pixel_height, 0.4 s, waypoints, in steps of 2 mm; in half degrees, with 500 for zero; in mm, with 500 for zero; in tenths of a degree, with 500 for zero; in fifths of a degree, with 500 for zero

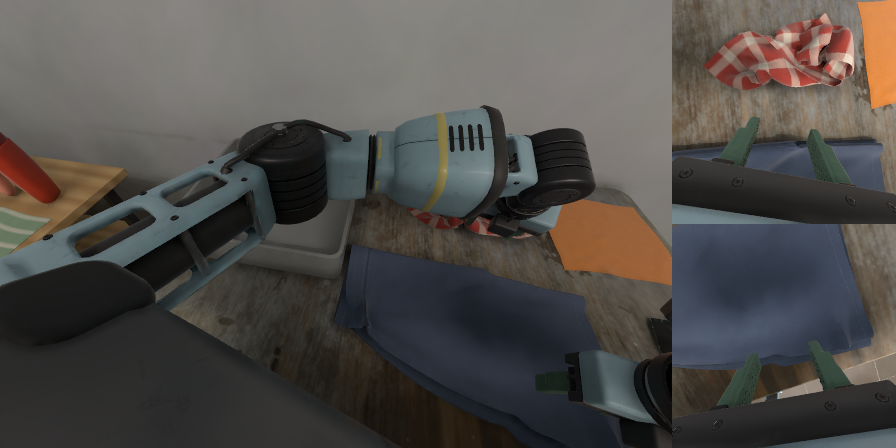R 304 388 53, 6 98 17, 94 0 -34, 59. L 295 374 324, 21 91 37, 87 0 -50, 59. Base. Head 26 49. Camera 1256, 0 75 66, 100 0 0

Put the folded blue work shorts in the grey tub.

R482397407504493499500 L465254411472466512500 E501500
